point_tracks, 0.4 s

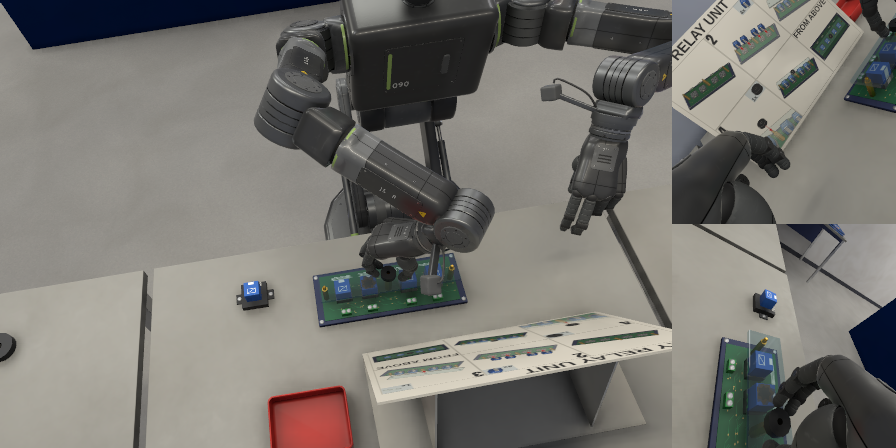R 94 84 944, 8 54 84, -93 -26 25, 31, tips 15 24 125, 23 70 125, 6 69 125, -10 40 66, -22 39 59. L 409 -30 931, 7 53 84, 29 -82 50, 67, tips 15 -6 124, 24 -88 125, 6 -88 125, -10 -40 66, -21 -39 60. Base. Camera 923, -8 -53 -84
0: (389.0, 235.6, 0.843)
1: (402.5, 274.9, 0.938)
2: (374.7, 266.7, 0.951)
3: (0.015, 0.024, 0.125)
4: (0.023, 0.070, 0.125)
5: (0.006, 0.069, 0.125)
6: (-0.010, 0.040, 0.066)
7: (-0.022, 0.039, 0.059)
10: (594.2, 161.9, 0.830)
11: (572.7, 185.7, 0.952)
12: (569.3, 226.3, 0.909)
13: (0.015, -0.006, 0.124)
14: (0.024, -0.088, 0.125)
15: (0.006, -0.088, 0.125)
16: (-0.010, -0.040, 0.066)
17: (-0.021, -0.039, 0.060)
base: (0.000, 0.000, 0.000)

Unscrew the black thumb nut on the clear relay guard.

0: (389.2, 235.7, 0.843)
1: (399.8, 274.0, 0.939)
2: (377.8, 267.6, 0.949)
3: (0.015, 0.030, 0.125)
4: (0.023, 0.065, 0.125)
5: (0.006, 0.065, 0.126)
10: (594.5, 161.9, 0.830)
11: (573.0, 185.7, 0.952)
12: (569.5, 226.2, 0.909)
13: (0.015, -0.005, 0.124)
16: (-0.010, -0.041, 0.066)
